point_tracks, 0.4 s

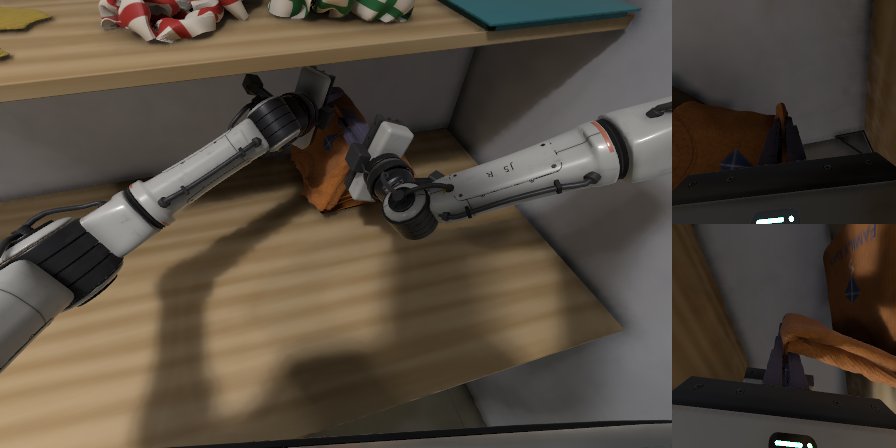R 21 -199 544, -30 -71 64, -36 71 61, 6. L -2 -276 621, 34 -51 79, 35 -71 -61, 7. Base. Head -3 52. Camera 1294, 0 -62 -78
0: (370.0, 153.1, 0.467)
1: (348.7, 111.9, 0.536)
2: (343.4, 124.7, 0.552)
10: (311.5, 105.9, 0.526)
11: (336.1, 89.2, 0.613)
12: (331.7, 101.6, 0.629)
base: (0.000, 0.000, 0.000)
head: (-0.052, 0.901)

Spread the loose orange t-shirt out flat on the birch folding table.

0: (383.7, 155.9, 0.481)
1: (361.3, 115.2, 0.550)
2: (355.1, 127.1, 0.565)
10: (325.8, 106.9, 0.536)
11: (347.0, 93.1, 0.626)
12: (341.8, 104.3, 0.641)
